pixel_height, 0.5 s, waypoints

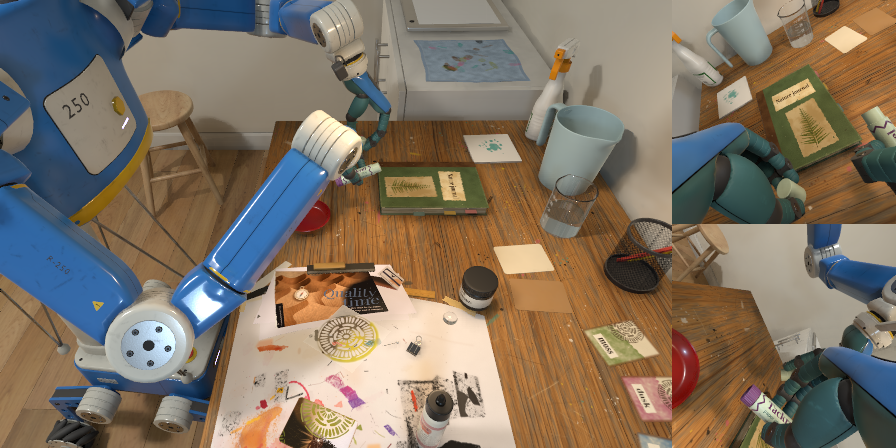R 29 490 624, 37 90 23, -11 -20 97, 14, tips 16 32 124, 22 61 125, 5 62 124. L 37 497 734, -30 94 -18, -92 -33 -19, 13, tips 14 -34 124, 24 -62 125, 7 -61 125. Base. Camera 598, -1 70 71, 100 2 0

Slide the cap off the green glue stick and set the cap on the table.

R365177110512522532486t502515495i499489496m499495498 L349154042521486470487t501488496i499506498m500506497 B500500500
